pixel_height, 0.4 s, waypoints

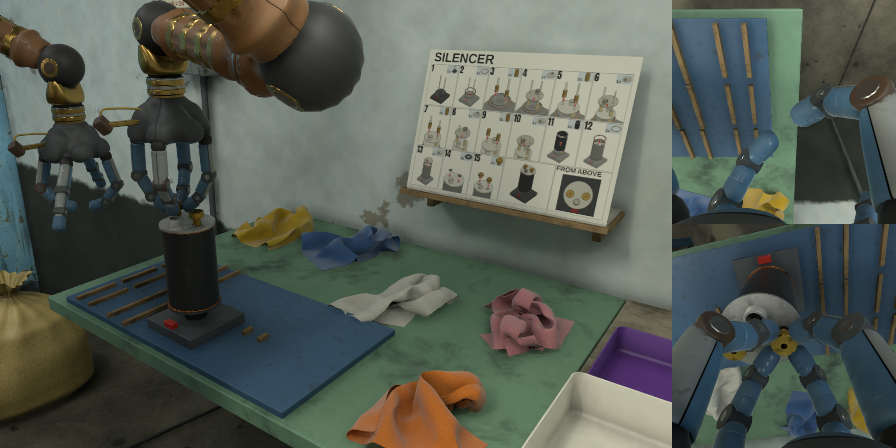R -273 299 957, 0 100 0, 7 0 100, 20, tips 0 -20 178, 20 0 178, 0 20 178, -20 0 178. L -514 370 1132, 0 100 0, -99 0 -12, 24, tips 0 22 163, 146 0 157, 0 -22 163, -146 0 158. Base. Camera 540, 0 33 94, 100 0 0

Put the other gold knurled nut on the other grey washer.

R176201241501602499485t500510495i486500492m500487493r514500493 L083208170500500500501t500500500i499500501m500500500r501500500 B500500500
